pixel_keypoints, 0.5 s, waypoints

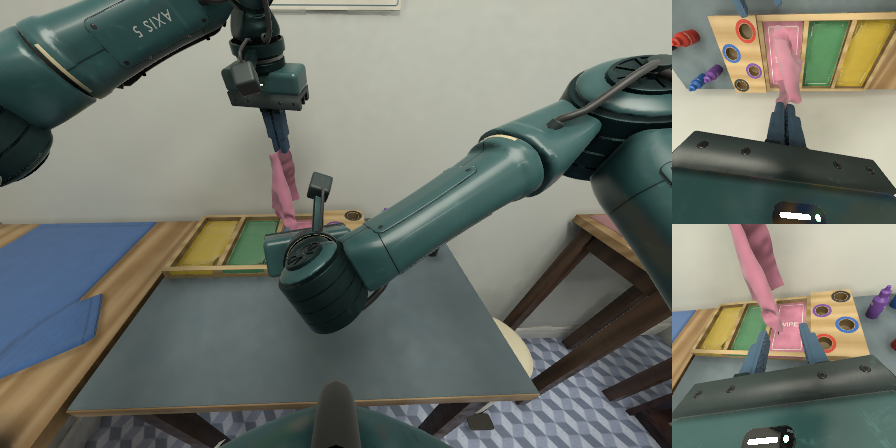R -59 14 395, -23 -19 95, 97 -15 20, 42. L -100 -144 407, 2 63 78, -98 -15 15, 2. Base. Head 0 37. Camera 397, 0 -80 -60

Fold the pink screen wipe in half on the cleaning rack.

R485538510451509494483498500 L416258465435376477442380469 B500500500
